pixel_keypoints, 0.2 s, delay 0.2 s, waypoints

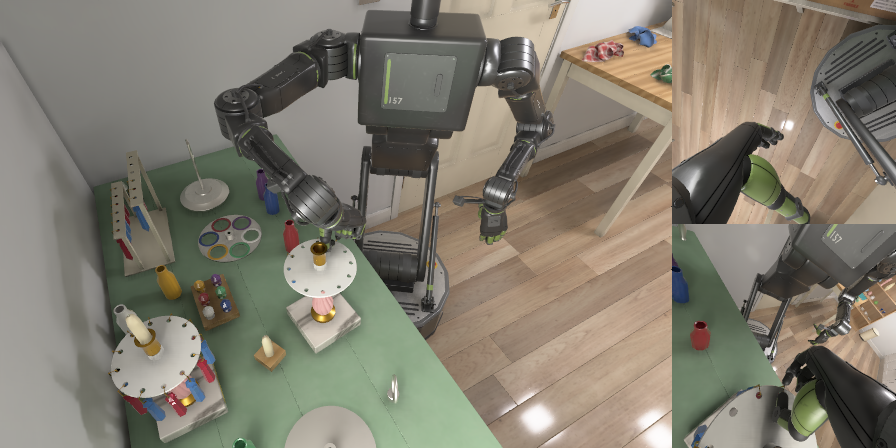R 0 43 874, -4 74 67, 58 -52 62, 4, tips 17 33 106, 18 59 108, 7 45 63, -10 43 56, -22 42 51. L 467 -10 1283, 18 -13 98, -12 -99 -11, 96, tips 15 12 123, 21 -106 124, 4 -106 125, -13 -107 122, -28 -104 102. Base. Camera 1630, -1 -69 -73

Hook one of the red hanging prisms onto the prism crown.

R502463500494534496503521504t500492500i499507500m500499507r500498505l500498504 L651501500 B500500500
